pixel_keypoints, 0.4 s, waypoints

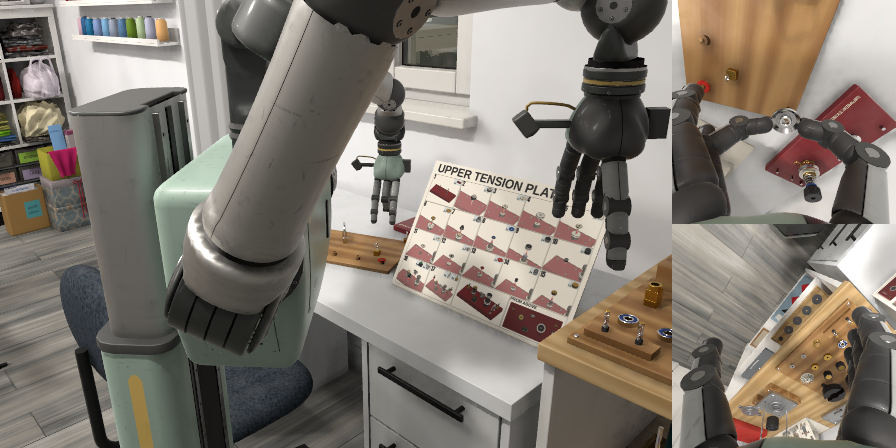R 289 3 674, 4 93 35, 11 -35 93, 126, tips 0 -75 145, 23 74 147, 0 74 147, -23 74 147. L 138 -39 1562, 3 94 35, 28 -34 90, 22, tips 0 22 129, 23 -83 142, 0 -18 131, -23 -82 143. Base. Camera 629, -4 -93 -35

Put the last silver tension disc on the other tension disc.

R771343500 L593400564594460558592465568t500497498i500500500m500506497r500500500
